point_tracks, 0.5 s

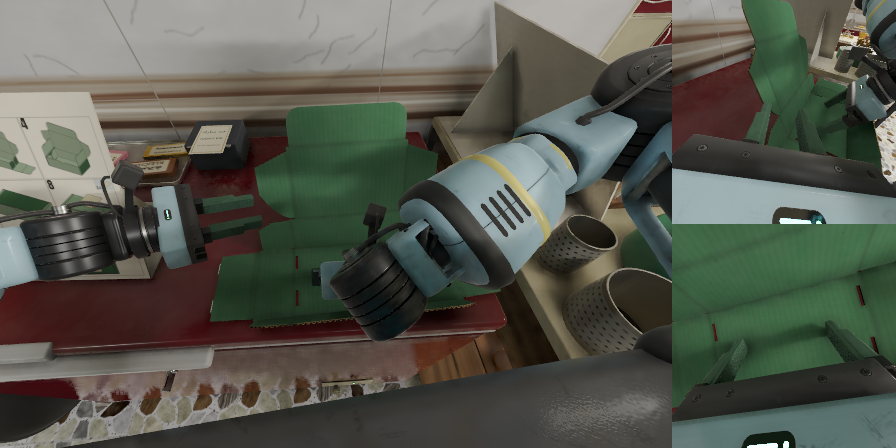R 32 84 451, -4 10 99, 100 -6 5, 110. L -137 -20 401, 85 -21 48, 45 76 -46, 35. Base. Head -8 52. Camera 425, 0 -62 -79
0: (362.7, 277.6, 0.332)
1: (316.4, 272.5, 0.448)
2: (388.4, 267.5, 0.454)
10: (159.2, 226.9, 0.344)
11: (253.8, 223.9, 0.389)
12: (243.8, 198.2, 0.414)
base: (0.000, 0.000, 0.000)
head: (-0.142, 0.909)

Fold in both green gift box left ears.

0: (362.2, 279.0, 0.341)
1: (317.6, 274.3, 0.458)
2: (388.5, 270.2, 0.463)
10: (167.7, 207.1, 0.355)
11: (252.3, 216.6, 0.428)
12: (250.2, 206.8, 0.436)
